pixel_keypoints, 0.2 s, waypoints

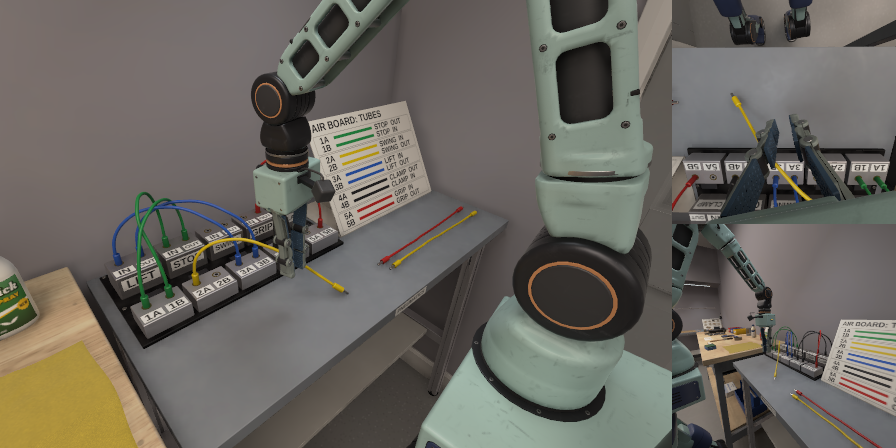R -76 66 639, -2 86 51, -51 43 -74, 20. Base. Camera 518, 4 -85 -52

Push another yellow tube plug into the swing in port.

R468472581490544569486563565 B499500500
